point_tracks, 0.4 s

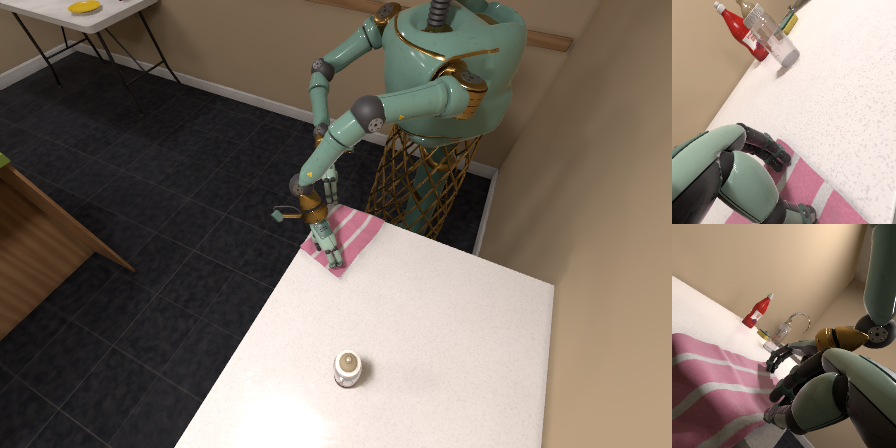R -7 -67 875, 14 92 37, -5 38 -92, 4, tips 13 31 105, 18 48 105, 3 47 105. L -26 83 797, 2 58 81, -61 -63 47, 47, tips 13 -9 104, 18 -69 105, 4 -68 105. Camera 714, 0 -57 -82
0: (326.5, 157.0, 0.830)
1: (333.0, 197.9, 0.886)
2: (332.4, 200.5, 0.864)
3: (0.013, 0.031, 0.105)
4: (0.018, 0.048, 0.105)
5: (0.003, 0.047, 0.105)
10: (322.7, 228.7, 0.699)
11: (317.5, 246.4, 0.813)
12: (333.1, 264.3, 0.781)
13: (0.013, -0.009, 0.104)
14: (0.018, -0.069, 0.105)
15: (0.004, -0.068, 0.105)

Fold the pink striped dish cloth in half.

0: (326.4, 157.1, 0.831)
1: (332.9, 198.0, 0.886)
2: (332.4, 200.6, 0.864)
10: (317.7, 233.5, 0.694)
11: (313.2, 251.1, 0.807)
12: (328.4, 268.8, 0.775)
13: (0.014, -0.010, 0.105)
14: (0.018, -0.068, 0.105)
